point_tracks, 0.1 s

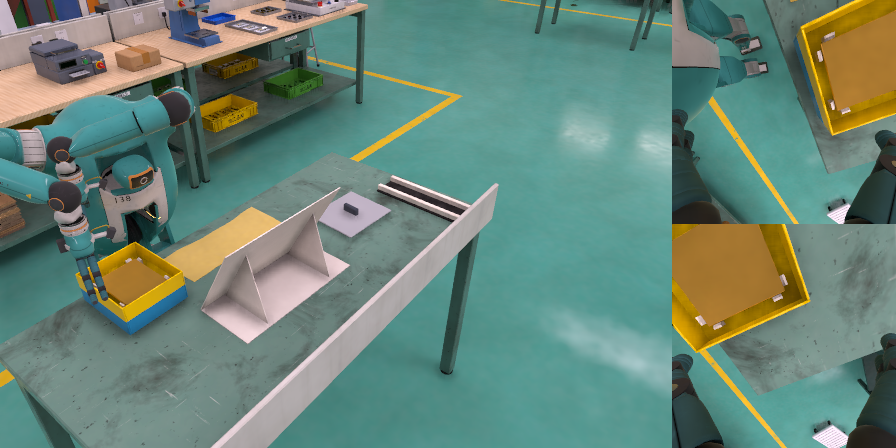R -598 137 1328, 3 84 54, 51 45 -73, 126, tips 0 -100 127, 12 100 130, -12 100 130. L -699 5 1518, 2 83 56, 44 50 -75, 126, tips 0 100 127, 12 -100 130, -12 -100 130. Base. Camera 1052, 0 -82 -57
0: (77.8, 238.5, 1.263)
1: (86.7, 263.8, 1.381)
2: (97.6, 295.0, 1.274)
3: (0.000, -0.100, 0.127)
4: (0.012, 0.100, 0.130)
5: (-0.012, 0.100, 0.130)
10: (74.0, 187.9, 1.450)
11: (88.9, 238.2, 1.463)
12: (83.8, 212.2, 1.572)
13: (0.000, 0.100, 0.127)
14: (0.012, -0.100, 0.130)
15: (-0.012, -0.100, 0.130)
base: (0.000, 0.000, 0.000)

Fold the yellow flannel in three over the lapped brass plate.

0: (75.4, 236.7, 1.272)
1: (80.7, 263.3, 1.386)
2: (99.6, 291.1, 1.288)
3: (0.000, -0.087, 0.138)
4: (0.012, 0.087, 0.138)
5: (-0.012, 0.088, 0.138)
10: (90.9, 185.6, 1.464)
11: (103.1, 236.1, 1.474)
12: (101.4, 209.5, 1.587)
13: (0.000, 0.088, 0.137)
14: (0.012, -0.086, 0.138)
15: (-0.012, -0.087, 0.138)
